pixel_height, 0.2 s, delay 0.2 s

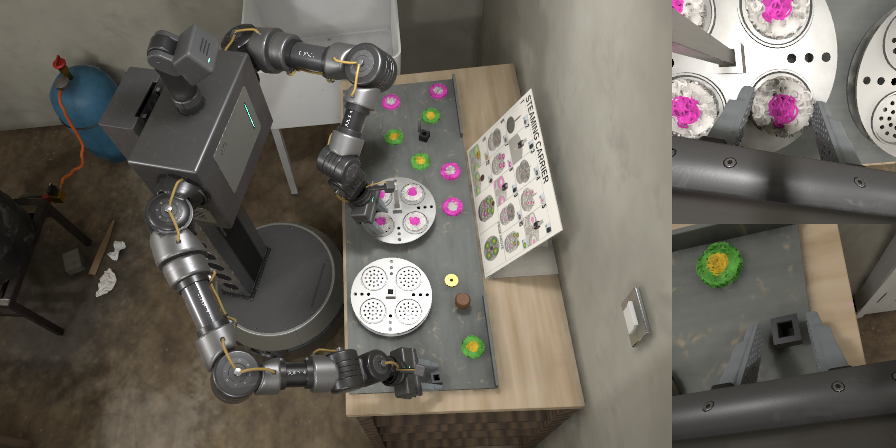R 43 1464 349, 70 71 6, 8 0 -100, 43. L -69 1419 773, 35 93 -8, -24 0 -97, 57. Camera 1506, -12 87 47, 99 14 0

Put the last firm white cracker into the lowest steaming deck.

R436377027500500500500 L381221074500500500494
